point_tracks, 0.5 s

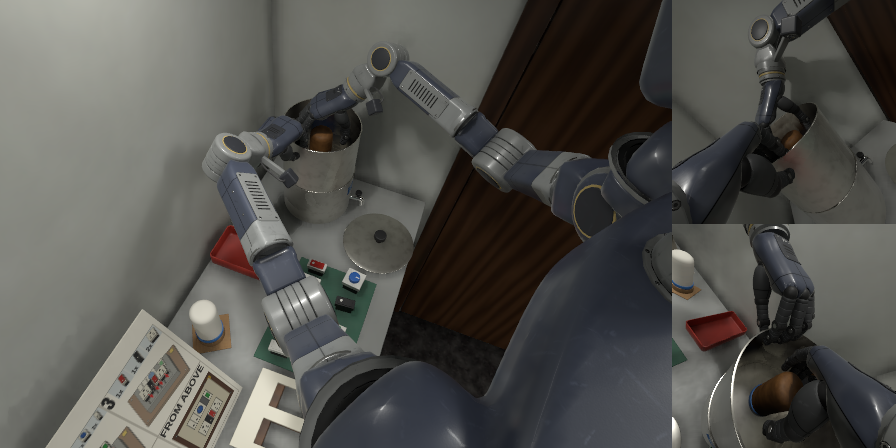R -28 -199 986, -9 58 81, -100 -4 -8, 73, tips 15 3 124, 21 91 125, 4 91 125, -12 91 121, -27 91 108. L -85 -159 928, 16 20 97, -50 86 -10, 0, tips 16 -39 124, 22 -54 125, 5 -55 124, -12 -65 120, -26 -77 108. Base. Camera 1638, 9 -58 -81
0: (327.1, 95.7, 0.889)
1: (343.1, 139.1, 0.990)
2: (303.3, 136.7, 0.982)
3: (0.015, 0.003, 0.124)
4: (0.021, 0.091, 0.125)
5: (0.004, 0.091, 0.125)
6: (-0.012, 0.091, 0.121)
7: (-0.027, 0.091, 0.108)
10: (281.4, 127.7, 0.812)
11: (294.3, 154.6, 0.927)
12: (298.9, 146.9, 0.929)
13: (0.016, -0.039, 0.124)
14: (0.022, -0.054, 0.125)
15: (0.005, -0.055, 0.124)
16: (-0.012, -0.065, 0.120)
17: (-0.026, -0.077, 0.108)
base: (0.000, 0.000, 0.000)

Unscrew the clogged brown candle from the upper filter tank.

0: (325.6, 96.9, 0.889)
1: (340.7, 145.0, 0.981)
2: (303.9, 132.8, 0.993)
4: (0.021, 0.092, 0.126)
6: (-0.012, 0.092, 0.122)
7: (-0.027, 0.093, 0.108)
10: (280.8, 128.1, 0.812)
11: (294.1, 154.7, 0.927)
12: (298.7, 147.0, 0.929)
13: (0.019, -0.062, 0.114)
14: (0.021, -0.045, 0.122)
15: (0.005, -0.042, 0.117)
16: (-0.012, -0.062, 0.119)
17: (-0.027, -0.074, 0.109)
